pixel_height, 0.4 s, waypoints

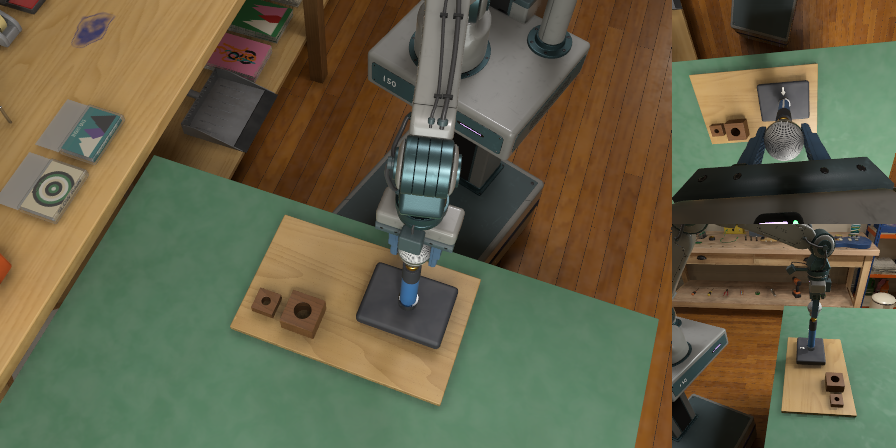R 86 946 484, 0 100 0, 93 0 -36, 48. Camera 1172, -3 87 49, 100 3 0

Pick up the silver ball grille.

R413253218500500500490
